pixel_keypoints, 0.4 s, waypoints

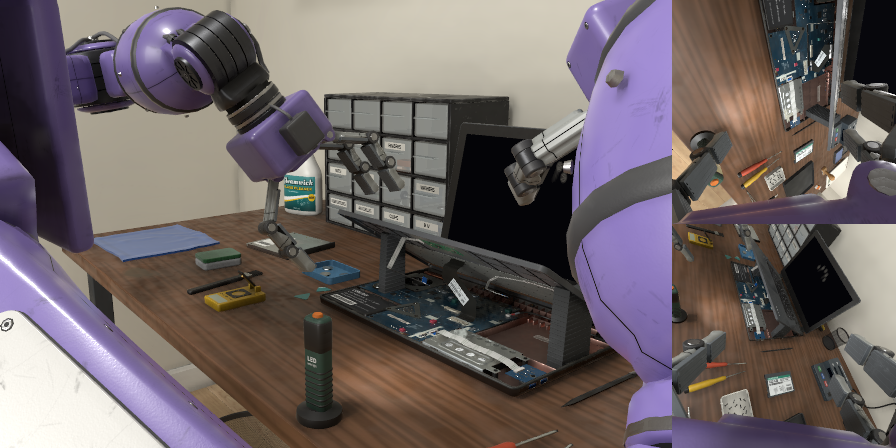R 205 -50 491, 10 31 95, 93 -37 3, 128. L 15 6 760, 58 75 31, 64 -66 40, 128. Camera 1104, -1 -97 -23

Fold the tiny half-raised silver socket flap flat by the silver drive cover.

done
